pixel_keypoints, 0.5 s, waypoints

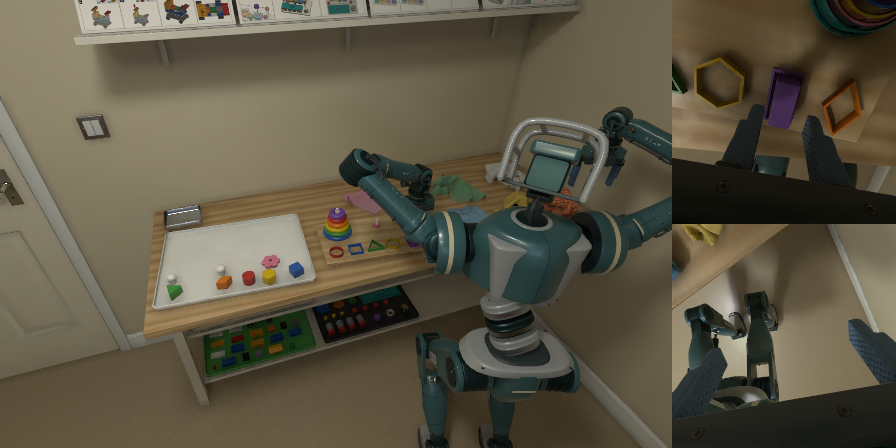R 821 -136 1227, 1 81 59, 100 -1 -1, 110. L 283 6 1380, 1 81 58, 98 -13 16, 36. Base. Camera 909, -1 -81 -59

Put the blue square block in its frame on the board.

R766384500 L531470456540515449519510467 B500500500
